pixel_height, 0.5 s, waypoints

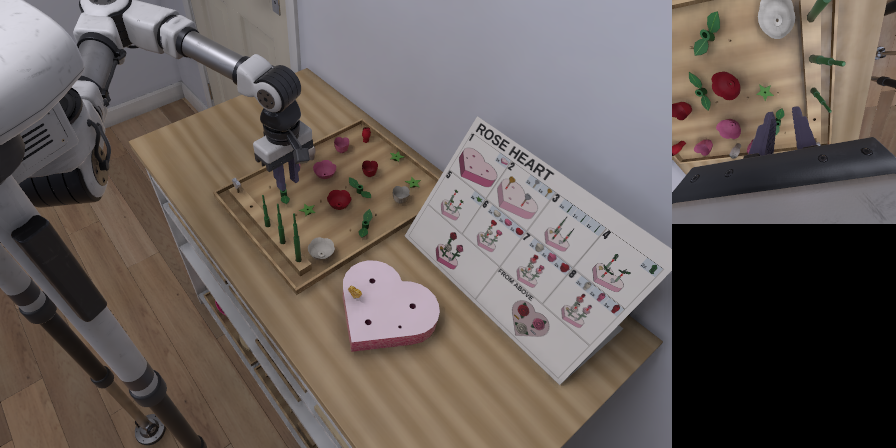R -103 728 742, 0 100 0, -74 0 -67, 24. Base. Camera 858, 0 76 65, 100 0 0

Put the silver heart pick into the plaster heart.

R234165106500510500500 B500500500
